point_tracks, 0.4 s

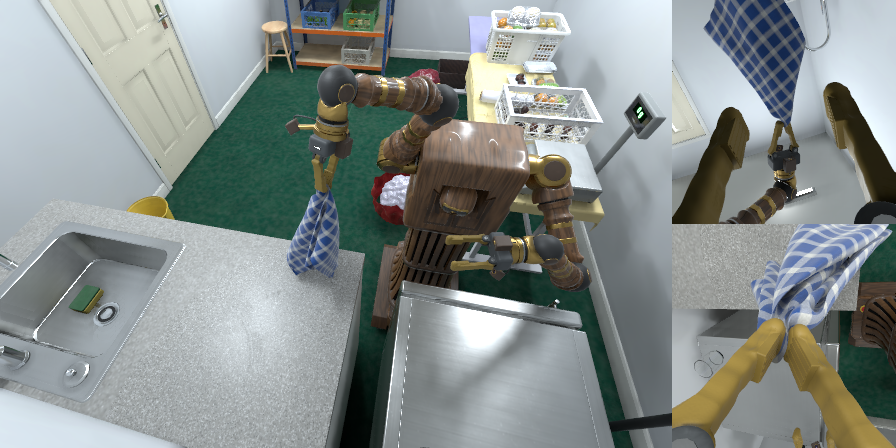R -28 -89 687, -14 76 63, 53 -48 70, 2. L 299 72 769, -99 5 16, -6 79 -61, 60. Camera 1796, -4 -61 -79
0: (329.9, 132.7, 0.611)
1: (319.9, 185.2, 0.679)
2: (325.4, 181.4, 0.695)
10: (505.0, 249.8, 0.750)
11: (456.7, 265.5, 0.745)
12: (451.0, 238.4, 0.793)

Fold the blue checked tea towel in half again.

0: (353.6, 134.2, 0.592)
1: (342.3, 189.0, 0.658)
2: (344.3, 184.5, 0.674)
10: (510.5, 251.1, 0.740)
11: (461.8, 266.6, 0.733)
12: (455.7, 238.7, 0.781)
